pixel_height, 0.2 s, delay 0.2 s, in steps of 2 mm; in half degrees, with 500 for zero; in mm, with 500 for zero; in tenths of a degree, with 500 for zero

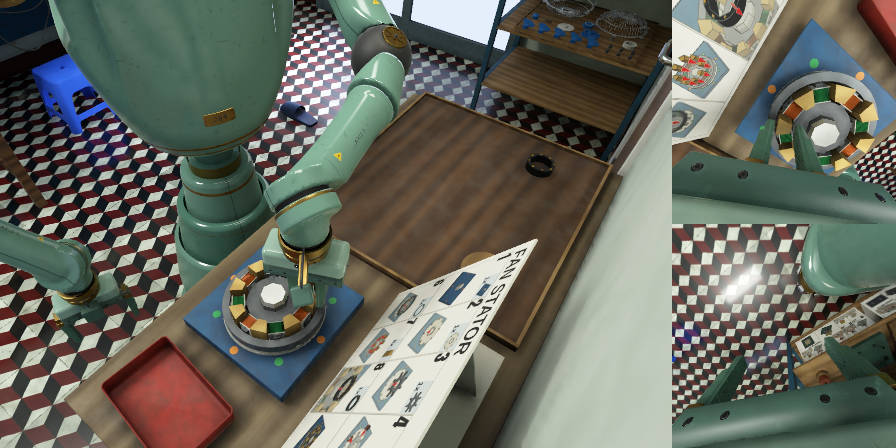R -474 862 472, 0 100 0, 85 0 53, 108. L -34 593 373, 0 100 0, -97 0 23, 27. Base. Camera 1491, 1 75 66, 100 -1 0

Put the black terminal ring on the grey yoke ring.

R105321314 L308288457500500500500 B500500500
